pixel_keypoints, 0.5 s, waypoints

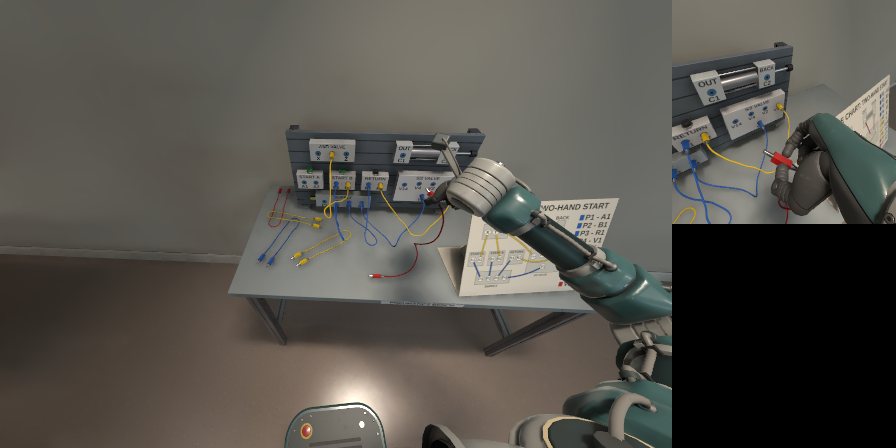R 248 -64 577, -29 26 92, 82 -43 38, 3, tips 18 34 107, 18 58 108, 6 45 63, -10 43 55, -22 42 51. Base. Head -5 48. Camera 1450, 0 -67 -74

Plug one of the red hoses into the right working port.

R634430610600459600603458591t500504498i501495497m500499499r500501500l500500500 E499500
